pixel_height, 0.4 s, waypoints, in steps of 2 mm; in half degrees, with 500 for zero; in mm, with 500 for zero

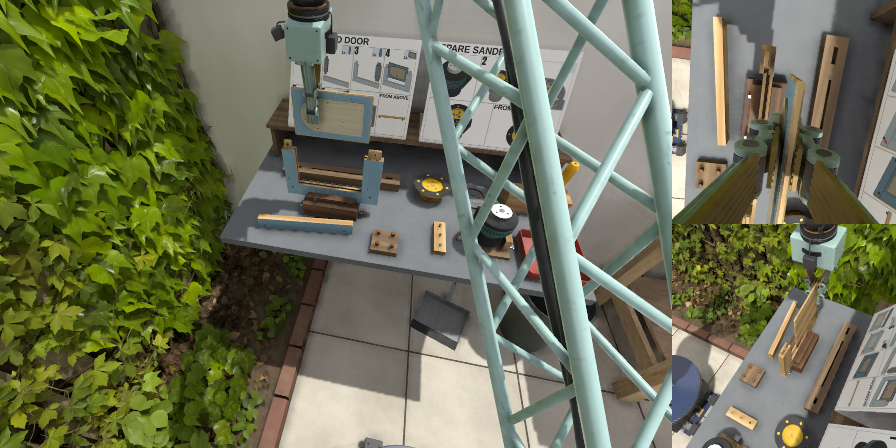R -61 456 797, -1 100 5, 20 -4 98, 8. Camera 1582, 0 75 66, 100 0 0

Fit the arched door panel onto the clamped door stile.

R310120562496500502492
